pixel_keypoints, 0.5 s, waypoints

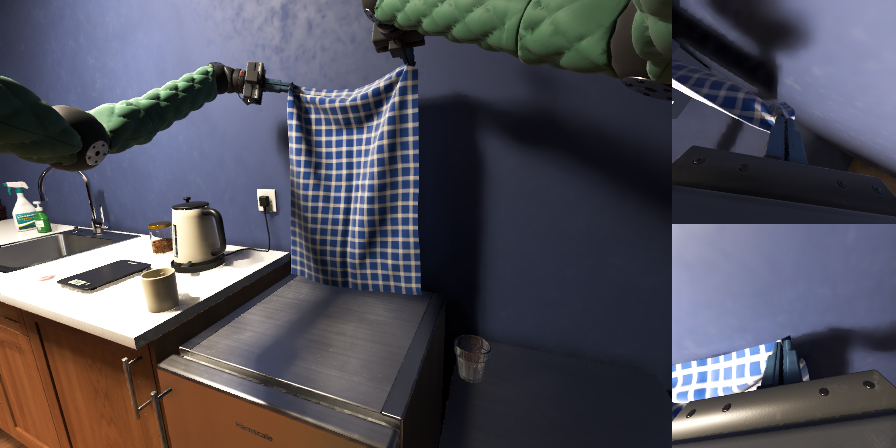R 182 -416 834, 42 12 90, 90 6 -43, 2. L -150 -413 1007, 99 12 3, 12 -99 8, 2. Camera 591, -4 -97 -24

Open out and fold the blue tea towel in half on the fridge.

R559205497569253495575252499 L410288497450288498449304497
